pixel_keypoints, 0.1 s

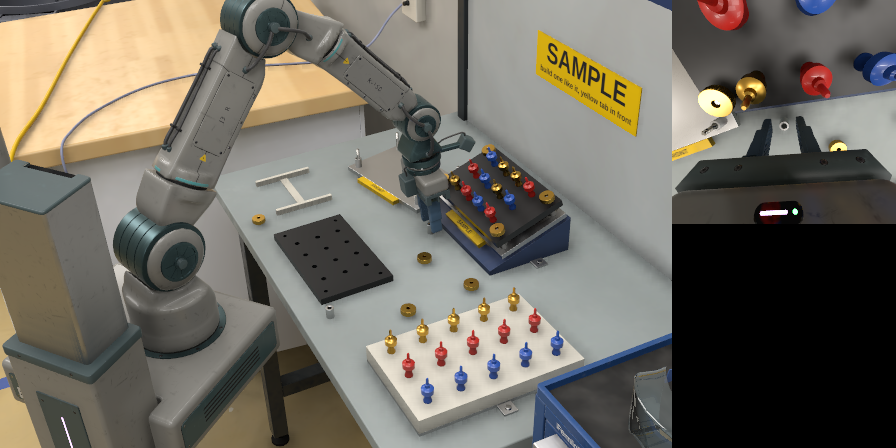R 180 -8 1716, 18 80 58, 33 50 -80, 33. Base. Camera 1782, -7 -83 -55

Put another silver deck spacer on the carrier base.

R586422504588490504599511504 B500500500
